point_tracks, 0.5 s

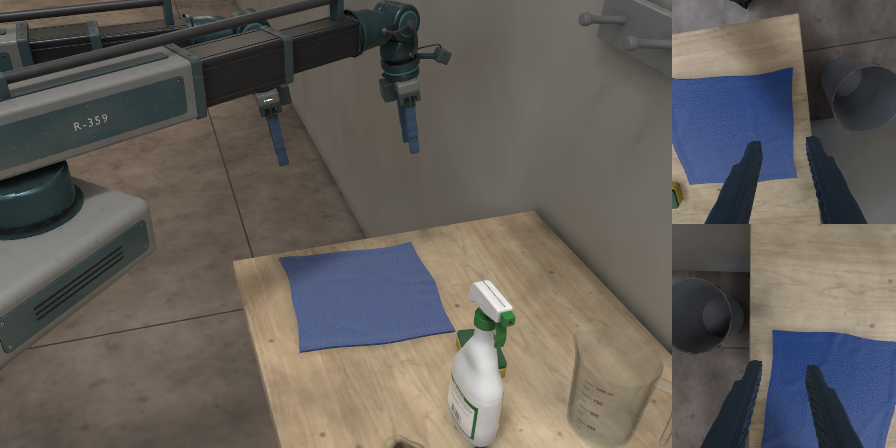R 143 -159 1348, 17 80 57, 20 54 -82, 37. L -103 -133 1312, 17 80 57, -21 -54 81, 37. Camera 880, -1 -83 -56
0: (402.1, 82.8, 1.279)
1: (405.3, 133.6, 1.371)
2: (413.9, 146.8, 1.325)
10: (265.2, 93.6, 1.243)
11: (277.7, 145.0, 1.335)
12: (282.3, 159.0, 1.288)

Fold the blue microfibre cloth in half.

0: (401.7, 112.0, 1.311)
1: (404.2, 159.9, 1.403)
2: (412.6, 173.7, 1.357)
10: (267.4, 123.9, 1.275)
11: (279.5, 172.0, 1.367)
12: (284.0, 186.6, 1.320)
